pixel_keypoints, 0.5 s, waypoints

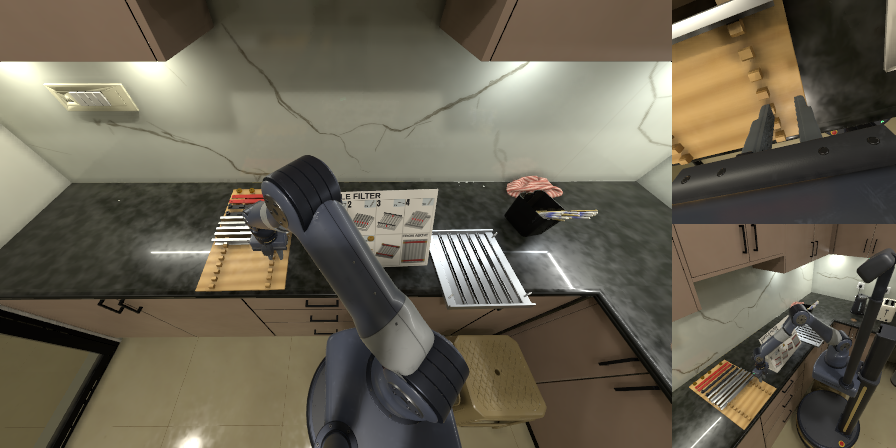R -217 116 809, 1 62 78, 100 -3 1, 27. Base. Head 0 52. Camera 786, 0 -62 -78

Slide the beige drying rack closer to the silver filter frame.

R423521518426548516439548516 B500500500 E500500
